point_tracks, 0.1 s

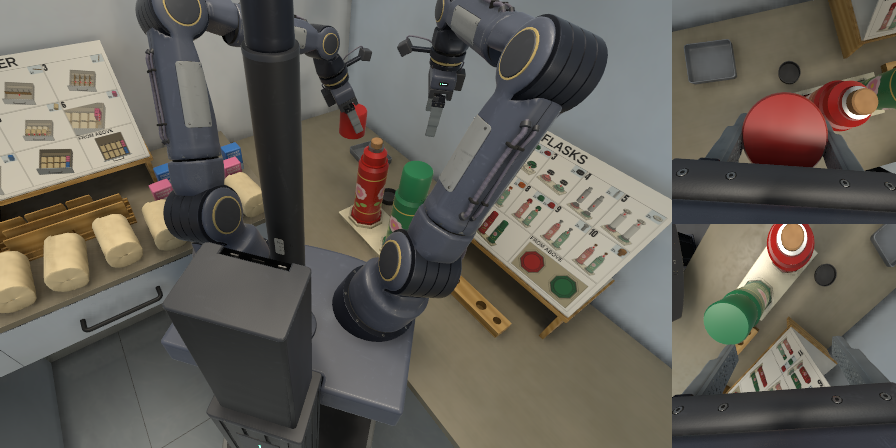R 217 -242 835, -4 68 73, 17 -71 68, 100. L 47 -276 968, 37 55 75, 26 71 -65, 69. Base. Camera 819, 4 -68 -73
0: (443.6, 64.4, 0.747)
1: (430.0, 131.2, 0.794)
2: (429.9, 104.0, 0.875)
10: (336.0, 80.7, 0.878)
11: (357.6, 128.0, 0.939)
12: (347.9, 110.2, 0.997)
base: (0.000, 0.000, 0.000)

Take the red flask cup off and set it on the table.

0: (416.5, 69.9, 0.774)
1: (404.9, 134.1, 0.821)
2: (407.0, 107.6, 0.902)
10: (324.2, 87.6, 0.927)
11: (344.0, 132.1, 0.988)
12: (339.3, 116.5, 1.040)
